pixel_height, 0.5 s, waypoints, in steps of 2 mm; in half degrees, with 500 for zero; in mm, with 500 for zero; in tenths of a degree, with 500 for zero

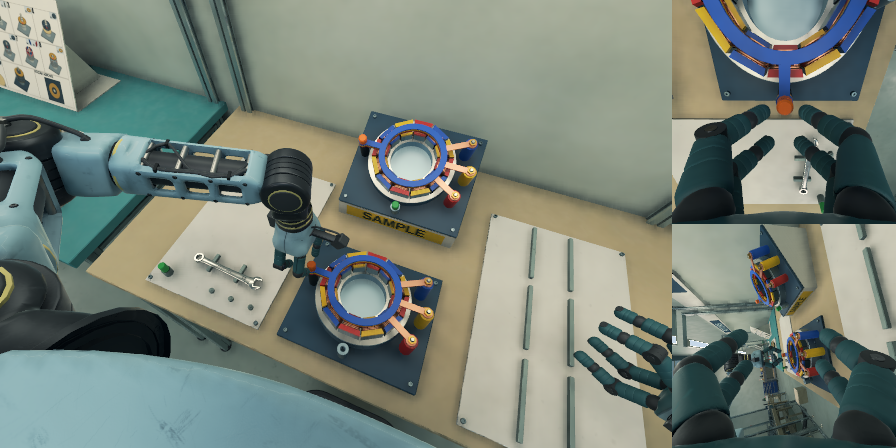R 383 464 111, -54 26 80, 15 97 -22, 69, tips 19 -43 131, 19 43 131, -19 42 131, -19 -42 131. L -67 541 282, 0 100 0, -39 0 -92, 27, tips 19 22 131, 19 -21 131, -19 -18 130, -19 19 130. Base. Camera 1529, 0 83 55, 100 0 0

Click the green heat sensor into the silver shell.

R603338533500500500501t500500500r500500500 L297253500500504500501t500500500i500499500m500497501r500502500 B500500500
